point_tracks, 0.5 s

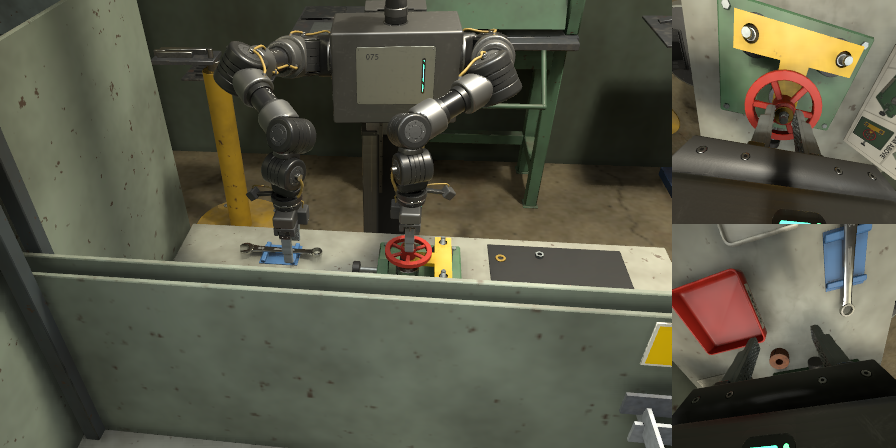R -103 53 1386, 4 80 60, 14 -60 79, 72. L 174 43 1395, 4 80 60, -13 60 -79, 26. Camera 1019, -4 -80 -60
0: (286.5, 203.7, 1.314)
1: (287.3, 258.2, 1.350)
2: (294.9, 233.6, 1.422)
10: (410.2, 199.6, 1.323)
11: (408.1, 247.4, 1.377)
12: (408.8, 235.3, 1.413)

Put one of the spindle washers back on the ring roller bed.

0: (286.6, 203.8, 1.314)
1: (287.3, 258.2, 1.350)
2: (295.0, 233.6, 1.422)
10: (410.1, 199.6, 1.323)
11: (408.0, 249.5, 1.371)
12: (408.8, 233.4, 1.419)
